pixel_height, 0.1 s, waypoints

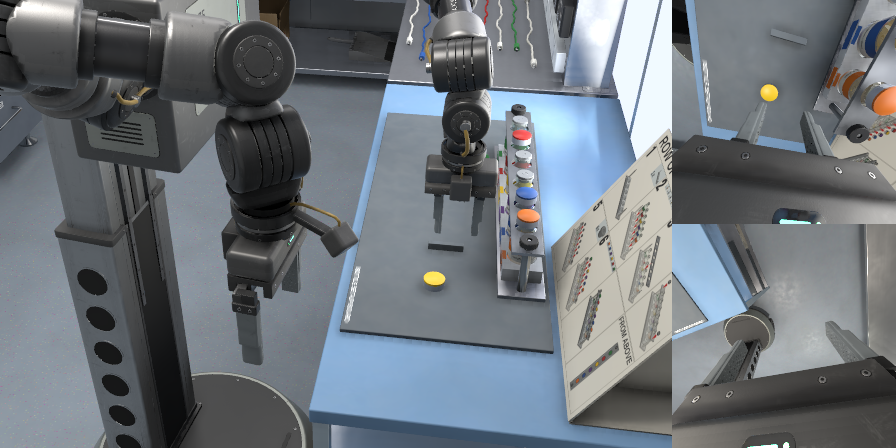R -69 596 672, 0 100 0, -28 0 -96, 110. L 197 786 1105, 1 100 0, 99 -1 -15, 49. Base. Camera 915, 0 58 82, 100 0 0

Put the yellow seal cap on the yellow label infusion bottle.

R272314319 L436254075500501501500 B500500501
